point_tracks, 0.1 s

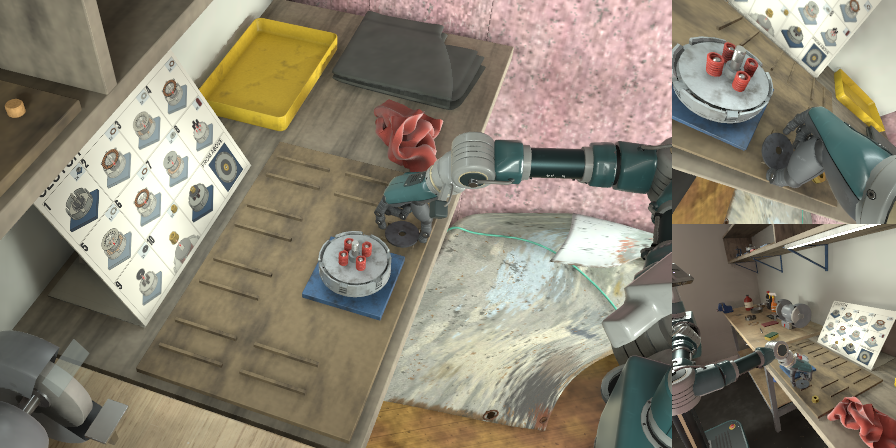R 120 10 1424, 1 68 73, -90 -31 30, 41, tips 15 9 125, 15 86 126, 6 44 74, -10 40 66, -21 39 59. Base. Camera 1084, 0 -68 -73
0: (405.1, 180.4, 1.336)
1: (417.6, 233.8, 1.415)
2: (385.9, 223.3, 1.433)
3: (0.015, 0.009, 0.125)
4: (0.015, 0.086, 0.126)
5: (0.006, 0.044, 0.074)
6: (-0.010, 0.040, 0.066)
7: (-0.021, 0.039, 0.059)
base: (0.000, 0.000, 0.000)

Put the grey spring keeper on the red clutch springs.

0: (405.1, 183.7, 1.342)
1: (419.0, 237.2, 1.420)
2: (384.4, 225.6, 1.440)
3: (0.015, 0.004, 0.124)
4: (0.015, 0.089, 0.126)
6: (-0.010, 0.040, 0.067)
7: (-0.021, 0.038, 0.059)
